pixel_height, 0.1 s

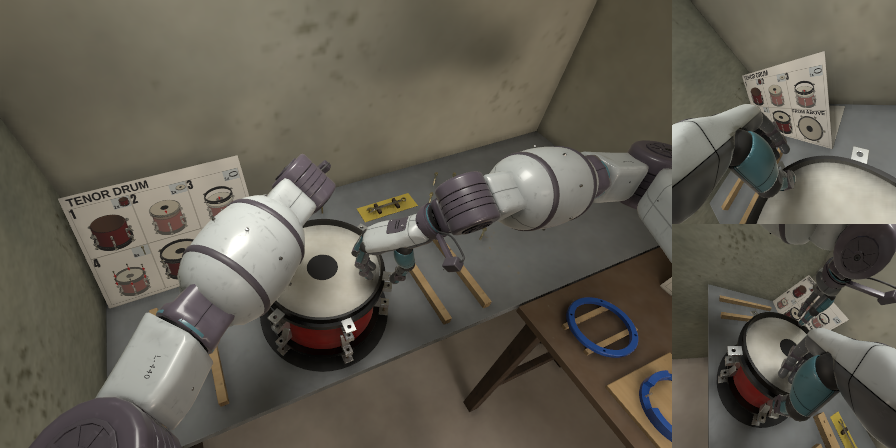R 94 655 444, 0 100 0, -95 0 32, 32, tips 21 32 154, 30 84 155, 6 84 154. L -158 656 529, 0 100 0, 95 0 -32, 31, tips 22 -33 153, 30 -84 155, 6 -84 154. Base. Camera 877, 0 75 66, 100 0 0

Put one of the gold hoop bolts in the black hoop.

R382266245500500500499t500500500i500501500m500501501 L264235243500500500501t500501500i500499500m500500500 B500500500
